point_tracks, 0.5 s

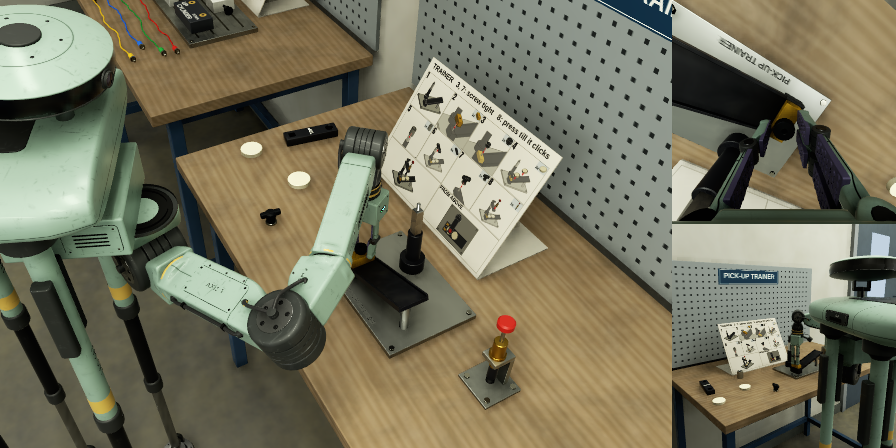R 51 43 1341, 0 72 69, -86 -36 37, 33. Base. Camera 1037, 1 -73 -69
0: (362.1, 200.1, 1.258)
1: (371.8, 249.6, 1.331)
2: (348.8, 239.8, 1.351)
base: (0.000, 0.000, 0.000)

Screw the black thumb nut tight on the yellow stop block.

0: (362.3, 200.0, 1.258)
1: (368.1, 247.5, 1.335)
2: (352.5, 241.6, 1.347)
